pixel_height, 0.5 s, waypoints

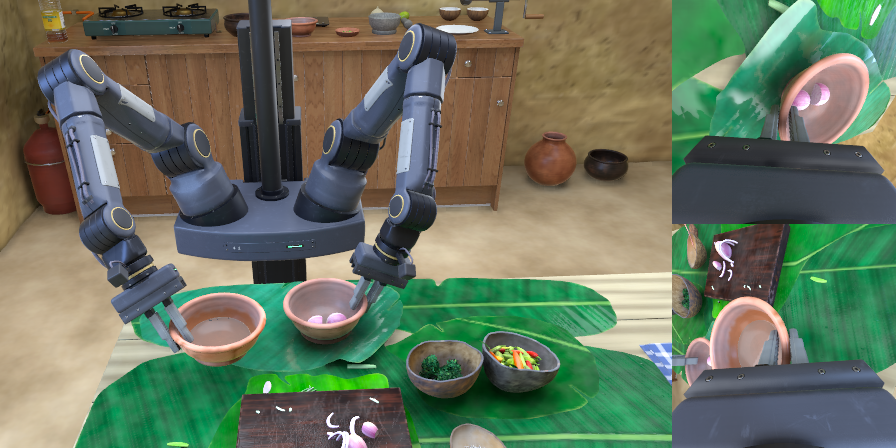R -267 654 779, 52 77 -35, -84 41 -35, 15. L 42 705 948, -42 91 -6, -90 -42 -13, 14. Camera 761, 0 48 88, 100 1 0

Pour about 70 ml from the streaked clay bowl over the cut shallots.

R199319133500500499485 L359303056500500500486
